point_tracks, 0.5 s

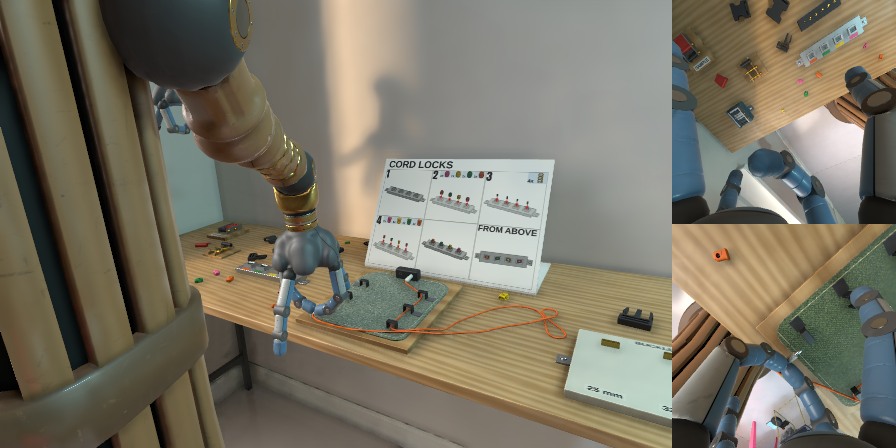R -39 172 818, 13 93 34, 86 7 -51, 0, tips 0 -8 163, 116 0 177, 0 10 164, -116 0 177. L -393 -201 1106, 8 96 27, 93 2 -36, 195, tips 0 110 179, 144 0 159, 0 -110 179, 26 0 114. Base. Camera 419, -8 -96 -27
0: (305.9, 255.4, 0.777)
1: (310.9, 310.4, 0.823)
2: (319.4, 312.2, 0.813)
3: (0.000, -0.008, 0.163)
4: (0.116, 0.000, 0.177)
5: (0.000, 0.010, 0.164)
6: (-0.116, 0.000, 0.177)
10: (177.5, 99.2, 1.073)
11: (219.7, 144.8, 1.067)
12: (154.0, 148.2, 1.145)
13: (0.000, 0.110, 0.179)
14: (0.144, 0.000, 0.159)
15: (0.000, -0.110, 0.179)
16: (0.026, 0.000, 0.114)
base: (0.000, 0.000, 0.000)

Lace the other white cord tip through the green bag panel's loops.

0: (307.8, 258.6, 0.786)
1: (312.9, 312.6, 0.832)
2: (321.0, 314.7, 0.821)
3: (0.000, -0.004, 0.160)
4: (0.125, 0.000, 0.172)
5: (0.000, 0.006, 0.162)
6: (-0.126, 0.000, 0.172)
10: (177.5, 99.3, 1.074)
11: (219.8, 144.8, 1.067)
12: (154.1, 148.3, 1.145)
14: (0.146, 0.000, 0.158)
